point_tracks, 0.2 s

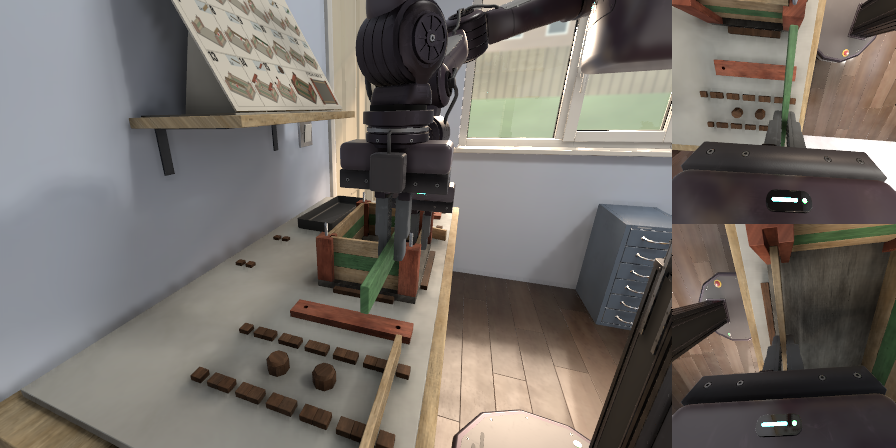R 167 37 624, 2 94 34, -93 -11 36, 7. L 66 28 366, 2 94 35, 93 11 -36, 7. Camera 323, -3 -94 -34
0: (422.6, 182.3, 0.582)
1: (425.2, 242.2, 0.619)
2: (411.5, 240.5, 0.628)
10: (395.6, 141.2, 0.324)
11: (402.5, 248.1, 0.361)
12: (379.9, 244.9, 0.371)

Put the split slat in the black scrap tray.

0: (423.0, 179.0, 0.581)
1: (423.7, 239.1, 0.618)
2: (413.5, 237.8, 0.625)
10: (395.6, 141.1, 0.324)
11: (399.6, 247.6, 0.362)
12: (382.7, 245.2, 0.369)
